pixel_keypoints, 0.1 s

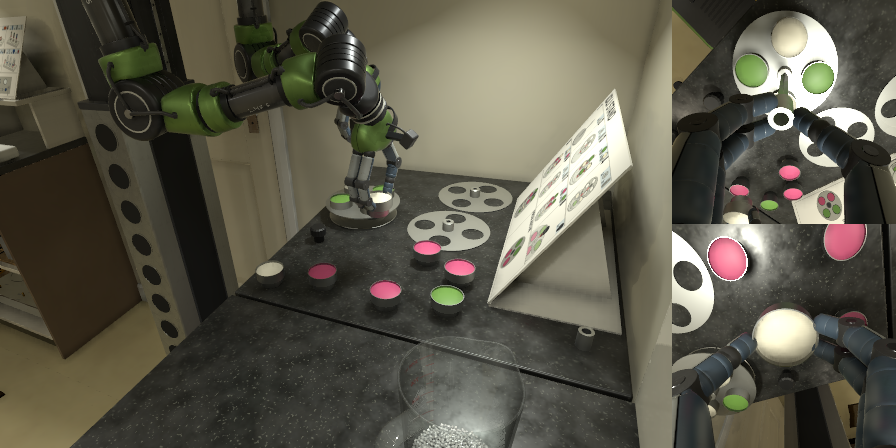R 72 -52 789, 9 88 47, -65 40 -64, 45, tips 0 -31 145, 12 32 146, -12 30 146. L 53 -188 976, 4 87 48, 94 -20 27, 11, tips 0 14 145, 12 -14 146, -12 -13 146. Base. Camera 1353, -7 -88 -48

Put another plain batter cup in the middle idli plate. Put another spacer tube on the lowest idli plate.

R537356500548447494532462506t500511498i500491498m500492498 L521289503527373501519375503t500491497i500510496m500506498 B500500500
